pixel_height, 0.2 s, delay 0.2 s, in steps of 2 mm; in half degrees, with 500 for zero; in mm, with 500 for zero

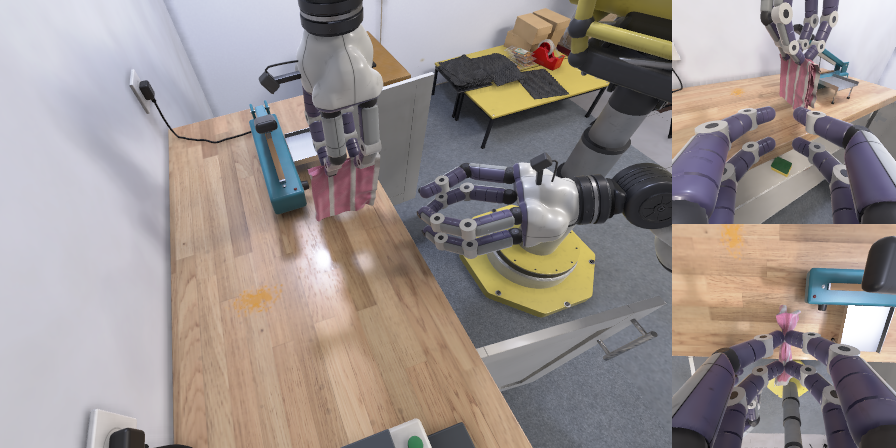R -23 432 486, -1 100 -1, -35 0 94, 0, tips 29 -11 236, 29 14 236, -29 13 236, -29 -13 236. L 149 532 423, -95 27 18, 19 0 98, 28, tips 29 27 234, 29 -27 235, -29 -27 235, -29 27 235. Camera 1469, -7 79 60, 100 8 0

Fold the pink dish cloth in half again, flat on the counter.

R344165512501500499500t500532483i500455475m500456475r500544475 L428208468501507499501i500500500m500500500r500500500
